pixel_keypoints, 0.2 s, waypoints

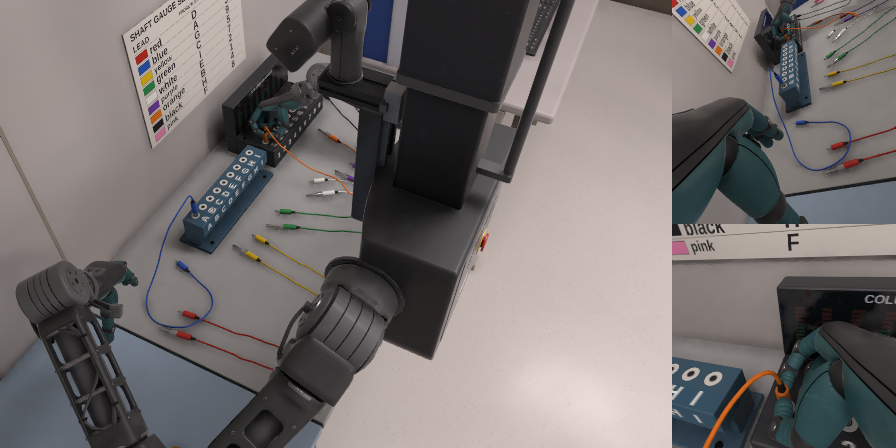R -187 -225 1605, -28 93 23, -91 -33 26, 1, tips 18 35 105, 22 57 108, 7 44 72, -10 40 64. L -381 148 1074, -3 65 76, -10 75 -65, 96, tips 15 12 123, 21 -106 124, 4 -106 125, -13 -107 122. Base. Camera 1148, 3 -65 -76

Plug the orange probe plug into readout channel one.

R440305500431372500426370499t501514493i500485490m500500495r500500495 L268562500
